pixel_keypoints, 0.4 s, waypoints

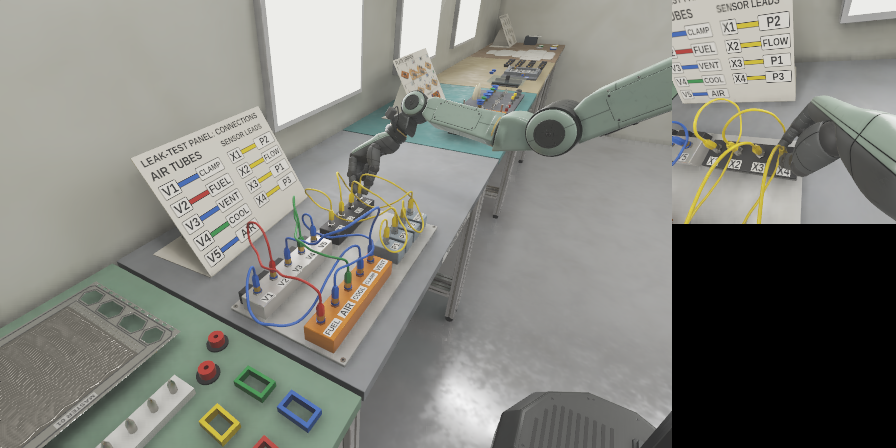R 66 -100 1026, -20 98 -9, -75 -9 66, 0, tips 9 45 147, 22 68 149, 8 54 76, -13 51 67. Base. Camera 1410, -2 -84 -55

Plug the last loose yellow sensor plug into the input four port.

R531386503525448503520448503t505519494i503482493m500500500r500500500 B500500500
